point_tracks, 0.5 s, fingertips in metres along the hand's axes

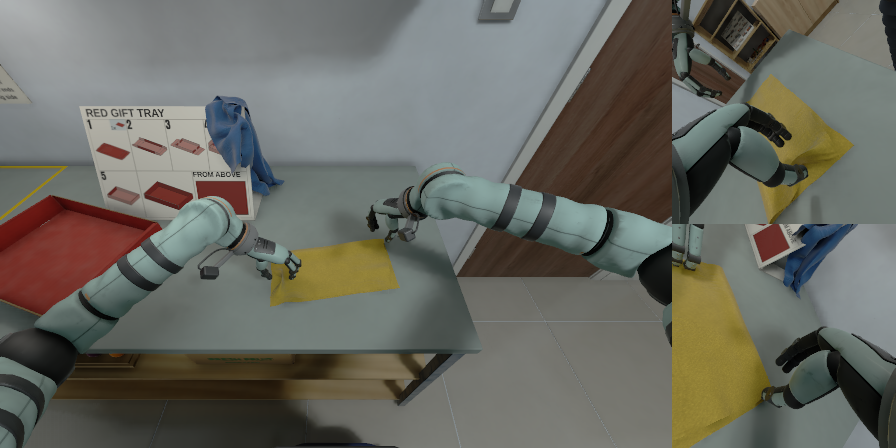R 103 19 587, 0 68 73, -63 -57 53, 30, tips 12 18 105, 17 61 105, 4 60 105. L -125 114 575, 1 68 74, -100 7 -6, 36, tips 13 -15 104, 18 -63 106, 4 -63 105. Base. Head 0 36. Camera 1316, 0 -68 -73
0: (387.8, 190.6, 0.500)
1: (388.0, 237.8, 0.574)
2: (372.1, 225.0, 0.600)
3 thumb: (0.012, 0.018, 0.105)
4 index: (0.017, 0.061, 0.105)
5 middle: (0.004, 0.060, 0.105)
10: (268.8, 240.4, 0.487)
11: (266.7, 275.1, 0.574)
12: (291.8, 272.9, 0.577)
13 thumb: (0.013, -0.015, 0.104)
14 index: (0.018, -0.063, 0.106)
15 middle: (0.004, -0.063, 0.105)
base: (0.000, 0.000, 0.000)
head: (0.001, 0.629)

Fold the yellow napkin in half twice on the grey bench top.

0: (387.8, 190.5, 0.500)
1: (388.0, 237.8, 0.574)
2: (372.0, 224.9, 0.600)
3 thumb: (0.012, 0.017, 0.104)
4 index: (0.017, 0.061, 0.106)
10: (256.5, 230.1, 0.462)
11: (256.1, 268.9, 0.547)
12: (282.4, 265.4, 0.552)
13 thumb: (0.013, -0.015, 0.105)
14 index: (0.018, -0.064, 0.105)
head: (0.003, 0.631)
